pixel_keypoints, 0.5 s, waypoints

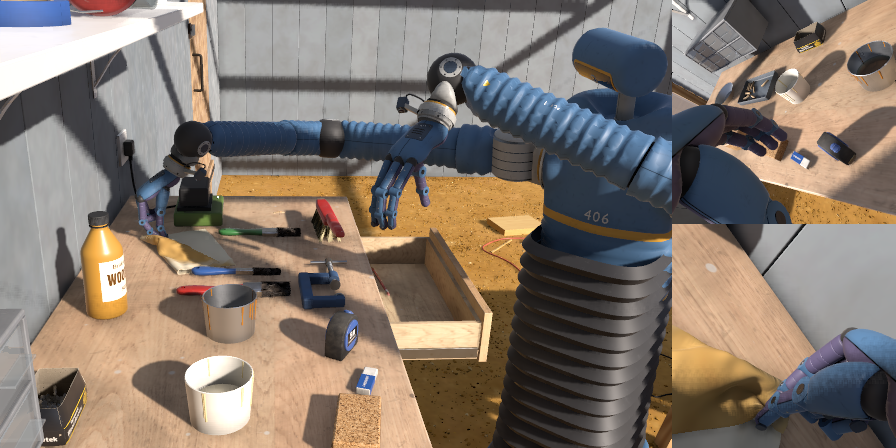R -412 22 1525, 2 93 37, -94 14 -30, 0, tips 15 34 144, 15 48 141, 6 37 72, -9 34 60. L 115 -24 1101, -3 94 35, 64 -25 73, 116, tips 15 27 139, 23 -111 142, 6 -111 142, -10 -112 137. Camera 742, 3 -94 -35

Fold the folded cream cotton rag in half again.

R320436499t502530495i505475487m501500495r500501497 L571374500
